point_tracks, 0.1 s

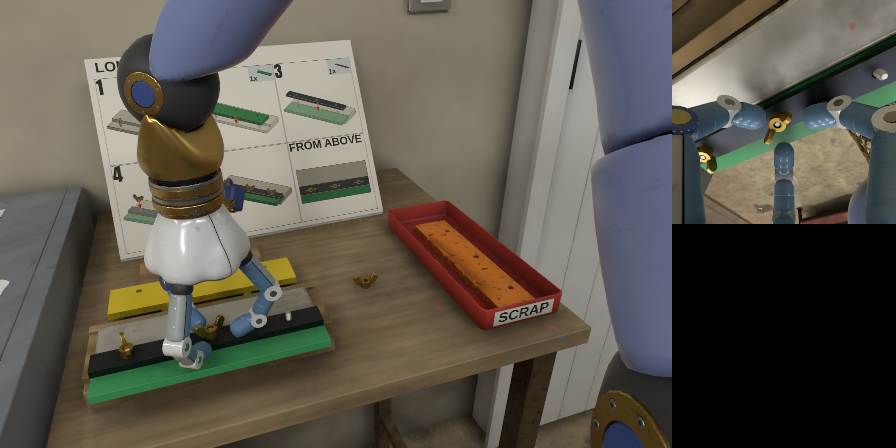R -122 115 495, 2 89 46, 76 29 -59, 34, tips 0 -25 133, 22 12 133, -21 12 133. Base. Camera 381, -2 -89 -46
0: (194.6, 233.1, 0.439)
1: (196.7, 327.2, 0.511)
2: (229.7, 350.2, 0.479)
3: (0.000, -0.025, 0.133)
4: (0.022, 0.012, 0.133)
5: (-0.021, 0.012, 0.133)
base: (0.000, 0.000, 0.000)

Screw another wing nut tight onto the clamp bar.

0: (193.5, 233.6, 0.439)
1: (202.2, 331.2, 0.505)
2: (222.6, 347.4, 0.483)
3: (0.000, -0.017, 0.133)
4: (0.012, 0.006, 0.133)
5: (-0.012, 0.007, 0.133)
